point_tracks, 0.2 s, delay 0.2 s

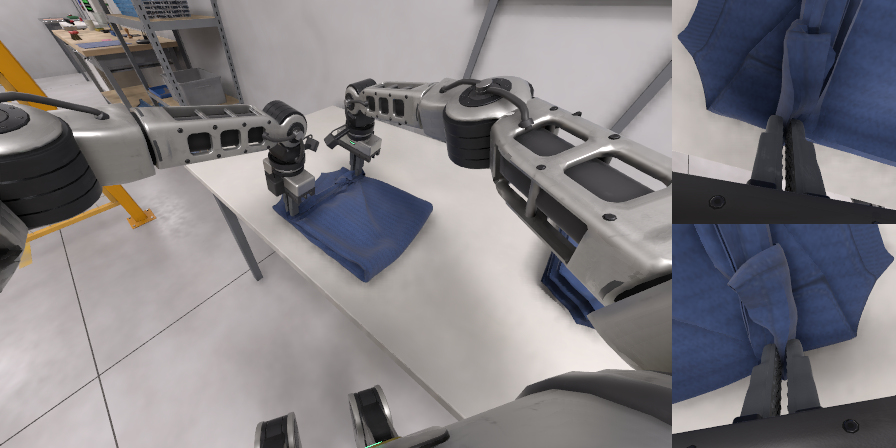R 59 -160 660, 1 55 83, -73 -57 39, 7. L -106 -37 540, -9 63 77, 72 58 -39, 5. Base. Head -14 46. Camera 404, 0 -70 -72
0: (358.1, 132.6, 0.560)
1: (358.5, 171.0, 0.655)
2: (351.6, 166.7, 0.665)
10: (287.1, 166.8, 0.447)
11: (294.4, 210.7, 0.535)
12: (287.8, 205.0, 0.545)
base: (0.000, 0.000, 0.000)
head: (-0.248, 0.800)

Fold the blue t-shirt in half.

0: (357.2, 132.3, 0.562)
1: (358.8, 171.4, 0.656)
2: (348.9, 164.9, 0.670)
10: (286.3, 165.9, 0.449)
11: (295.2, 211.5, 0.534)
12: (284.7, 202.3, 0.550)
head: (-0.248, 0.797)
